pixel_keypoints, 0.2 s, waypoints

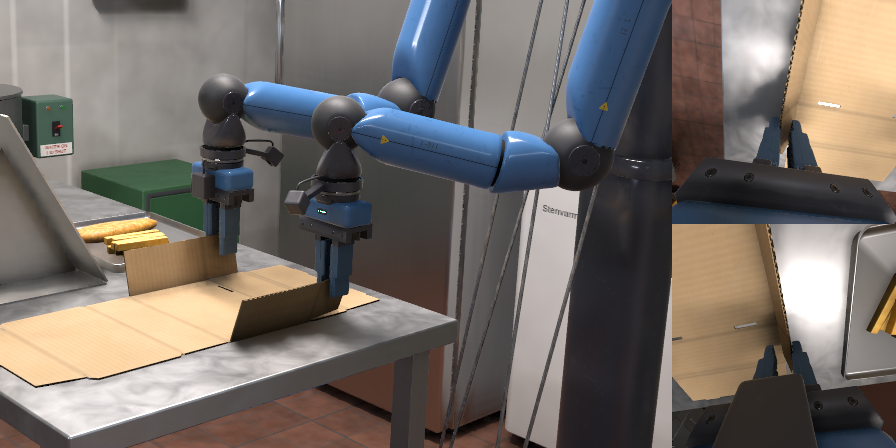R -176 31 1718, -4 97 25, -68 -21 70, 24. L -4 84 1539, -4 97 25, -68 -21 70, 16. Base. Camera 512, 4 -97 -25

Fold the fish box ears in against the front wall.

R381418491392534499382529492 L490464502482585502497592506 B500500500
